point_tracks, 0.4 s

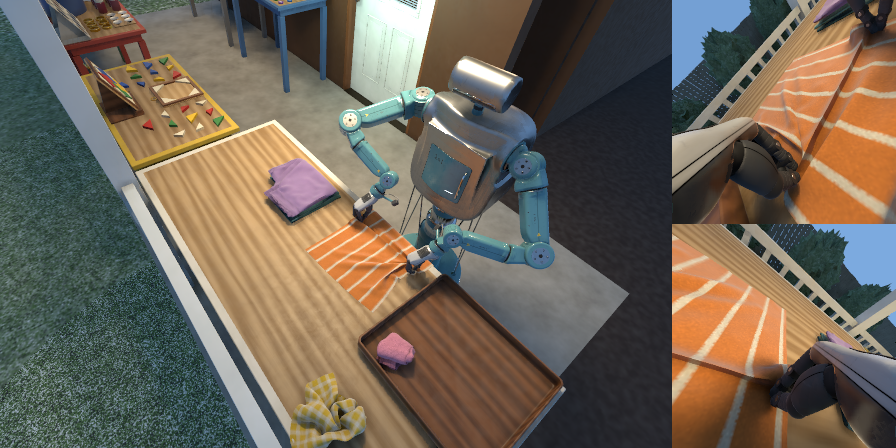R 109 -22 1522, -5 65 76, -96 18 -23, 0, tips 14 39 124, 21 45 124, 7 45 124. L 298 178 1366, -5 65 76, 96 -19 23, 0, tips 17 -34 124, 22 -49 125, 5 -44 123. Base. Camera 1970, 4 -64 -77
0: (363.1, 198.7, 1.431)
1: (362.0, 217.6, 1.525)
2: (357.7, 218.4, 1.520)
3: (0.014, 0.039, 0.124)
4: (0.021, 0.045, 0.124)
5: (0.007, 0.045, 0.124)
10: (418.2, 250.2, 1.275)
11: (413.4, 267.7, 1.369)
12: (408.8, 268.8, 1.364)
13: (0.017, -0.034, 0.124)
14: (0.022, -0.049, 0.125)
15: (0.005, -0.044, 0.123)
base: (0.000, 0.000, 0.000)

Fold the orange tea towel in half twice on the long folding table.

0: (363.1, 198.7, 1.431)
1: (362.1, 218.1, 1.522)
2: (357.5, 217.8, 1.522)
3: (0.018, 0.064, 0.113)
4: (0.019, 0.031, 0.116)
5: (0.005, 0.039, 0.121)
10: (418.3, 250.7, 1.275)
11: (413.9, 268.9, 1.366)
12: (408.8, 268.7, 1.366)
13: (0.018, -0.059, 0.114)
14: (0.018, -0.030, 0.116)
15: (0.005, -0.039, 0.120)
